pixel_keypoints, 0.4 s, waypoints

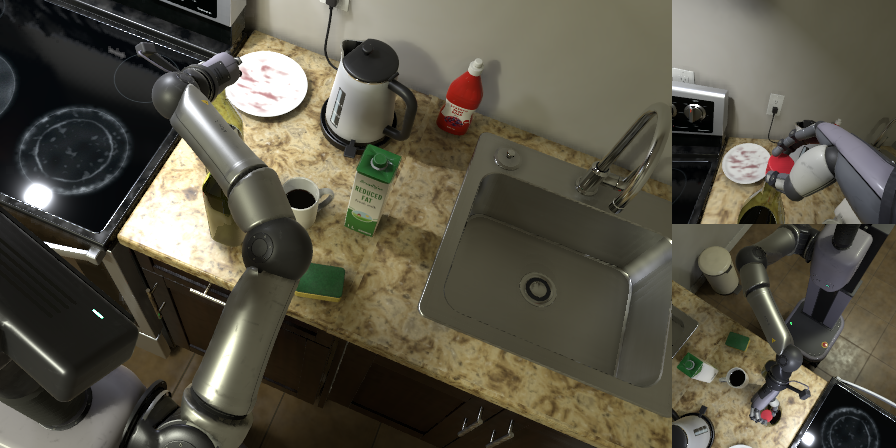R -216 -268 1097, -32 -11 94, 82 -53 22, 21, tips 10 23 103, 20 51 104, 6 62 106, -8 36 47. Camera 2091, 9 -47 -88

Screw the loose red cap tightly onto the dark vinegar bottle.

R383271526373290528387282524t507532485i497484494m498478490r500500500
